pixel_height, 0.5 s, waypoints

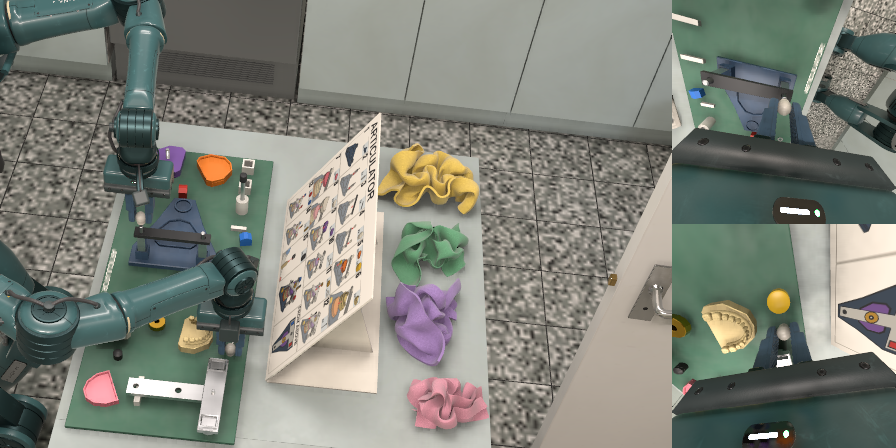R -29 1516 1043, 0 100 0, 100 0 -5, 18. L -202 1413 1242, 0 100 0, -100 0 6, 18. Base. Camera 1543, 8 75 66, 99 -10 0

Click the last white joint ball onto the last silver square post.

R230346027500500500482 L140217120500500500482 B500500500
